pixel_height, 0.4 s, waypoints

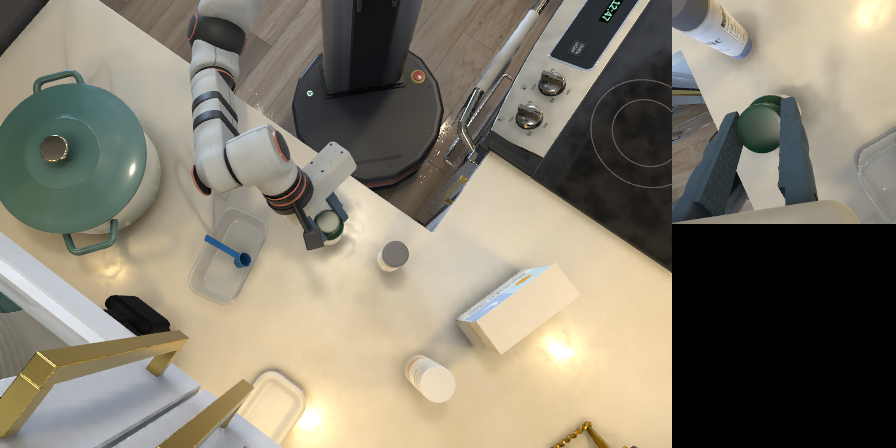R -23 823 118, 36 86 -35, -70 0 -71, 37. Camera 936, 0 99 16, 100 0 0

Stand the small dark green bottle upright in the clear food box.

R322226146500500500491
